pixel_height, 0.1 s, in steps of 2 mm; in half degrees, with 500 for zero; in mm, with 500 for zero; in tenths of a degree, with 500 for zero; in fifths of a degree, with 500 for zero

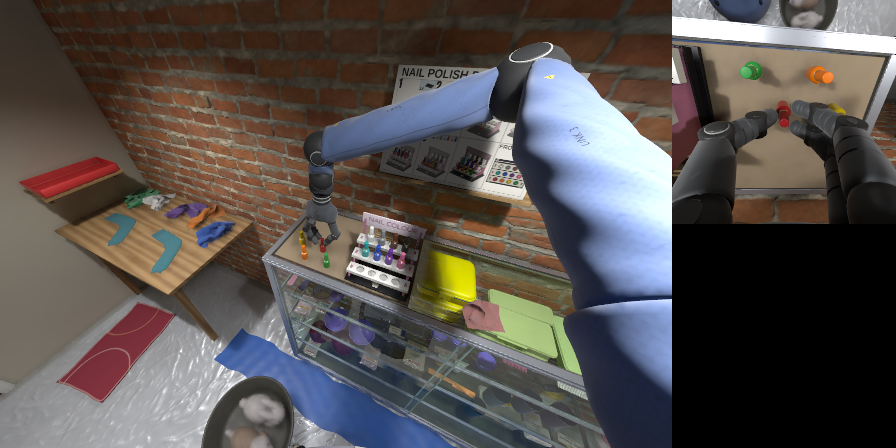R -54 587 601, -4 100 2, -91 -4 42, 16, tips 0 -20 176, 15 19 178, -15 18 178. Base. Head 0 40. Camera 1768, 0 65 76, 100 0 0

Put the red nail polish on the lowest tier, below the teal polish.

R321239588500500501501t500500500i500500500m500500500 B500500500 E501500
